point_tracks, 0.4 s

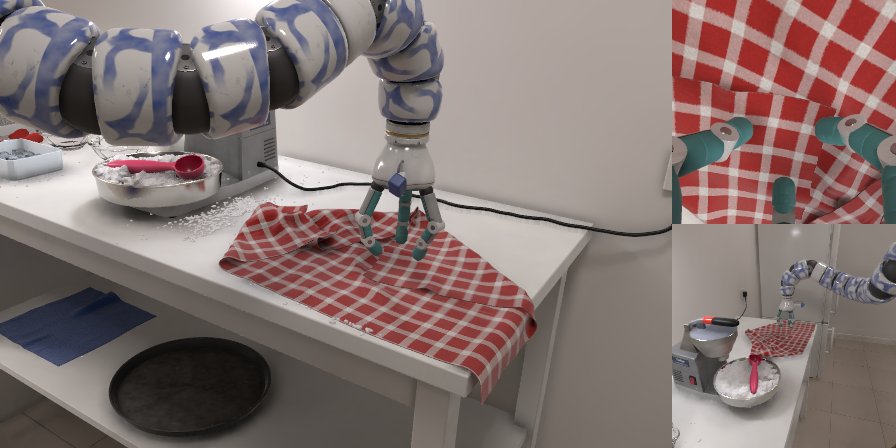R 90 28 899, -3 93 36, -75 -26 61, 51, tips 0 -33 147, 29 17 147, -29 17 146. Camera 406, 3 -93 -36
0: (404.0, 161.8, 0.856)
1: (418.3, 249.6, 0.877)
2: (378.4, 235.7, 0.921)
3: (0.000, -0.033, 0.147)
4: (0.029, 0.017, 0.147)
5: (-0.029, 0.017, 0.146)

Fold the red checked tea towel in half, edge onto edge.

0: (397.5, 169.7, 0.870)
1: (412.3, 255.7, 0.892)
2: (371.9, 242.0, 0.934)
3: (0.000, -0.034, 0.147)
5: (-0.030, 0.017, 0.147)
